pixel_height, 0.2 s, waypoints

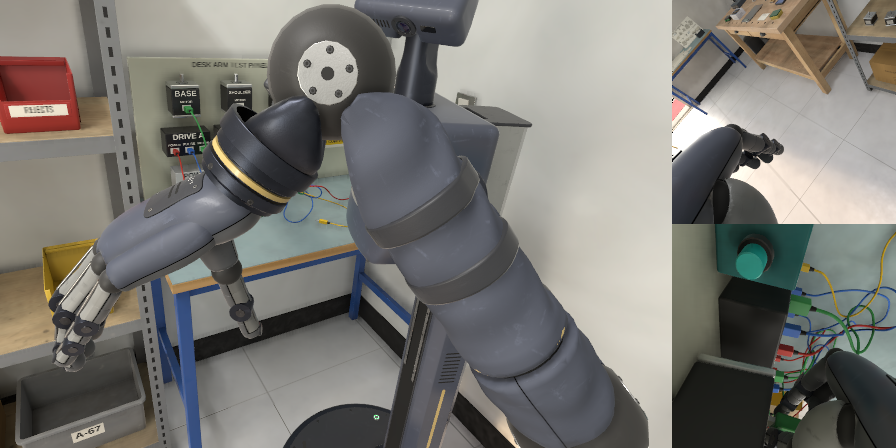R -125 338 1513, -99 6 -15, 9 98 -18, 2, tips 16 35 125, 16 59 126, 7 46 62, -10 43 56, -22 42 51. L -105 234 260, 0 100 0, 99 0 17, 96, tips 15 12 123, 21 -106 124, 4 -106 125, -13 -107 122, -28 -104 102. Base. Camera 666, 4 46 89, 100 -9 0

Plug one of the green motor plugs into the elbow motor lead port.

R290104328500500500498t502513496i502486495m500500500r500499499l500500500 L171327432 B500500500
